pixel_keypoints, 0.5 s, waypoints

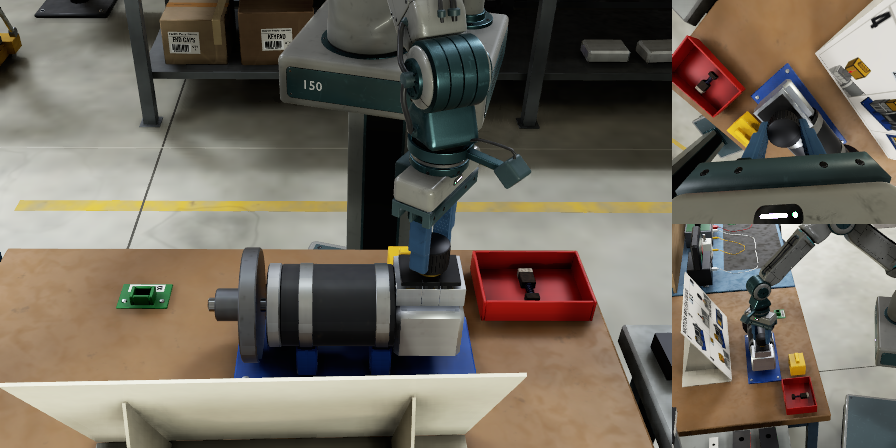R 109 30 917, 0 80 60, -57 49 -66, 42. Camera 741, 0 -80 -60

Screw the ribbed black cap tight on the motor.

R602407499616543472571534527
